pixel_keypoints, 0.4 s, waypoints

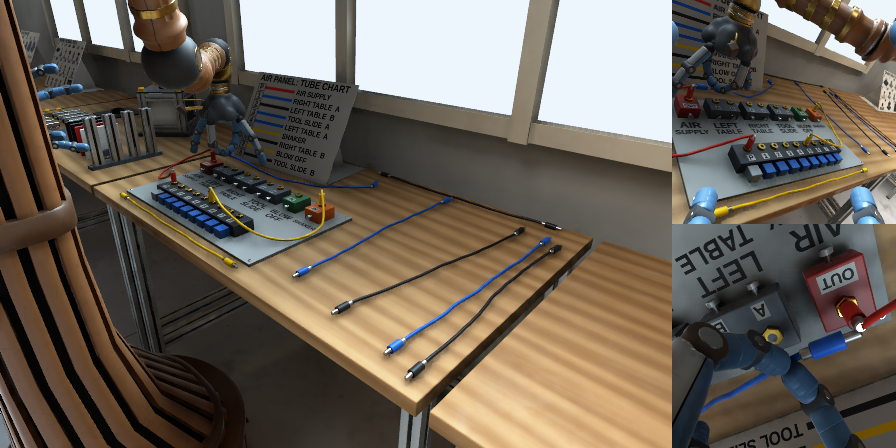R -323 -207 1406, 1 90 44, 40 -40 82, 0, tips 0 -7 165, 121 0 174, 1 10 165, -121 0 174. L -663 -279 1170, 98 -10 16, 4 -71 -70, 195, tips 0 110 179, 110 0 179, 0 -109 179, -109 0 179. Camera 505, 0 -90 -44

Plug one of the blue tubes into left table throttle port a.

R392333483395395483398392484t500506496i500500500m500492494r500500500 L180335500t500501500i500500500m500500500r499500500
